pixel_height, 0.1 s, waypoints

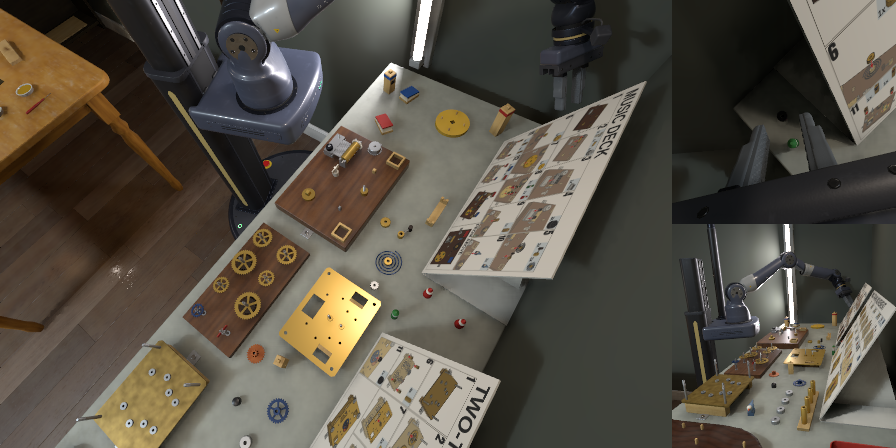R 467 590 557, 24 83 -51, -91 0 -42, 33. Base. Camera 720, -7 90 42, 100 8 0

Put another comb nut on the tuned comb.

R565111103 B500500500
